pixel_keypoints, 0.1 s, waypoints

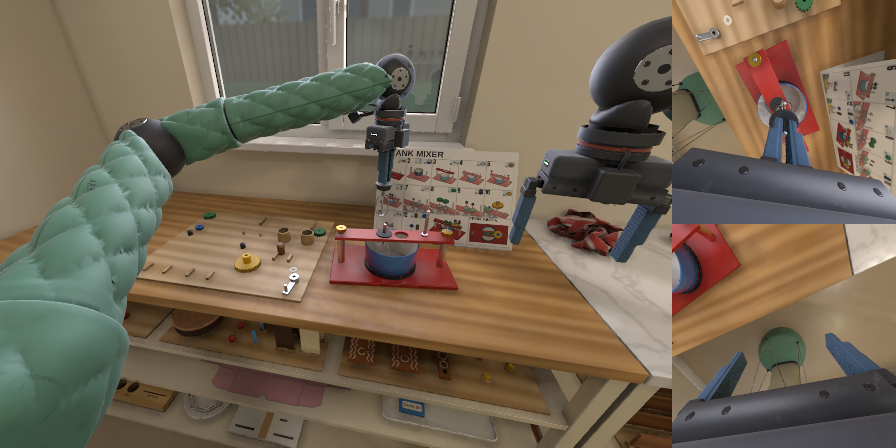R 321 26 370, 0 88 47, 93 17 -33, 110. L 117 -114 642, 0 88 48, 66 -36 66, 7. Base. Camera 461, 0 -88 -48

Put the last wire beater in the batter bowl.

R768398500674513500787540500 L578368478573444477569448484 B499500500
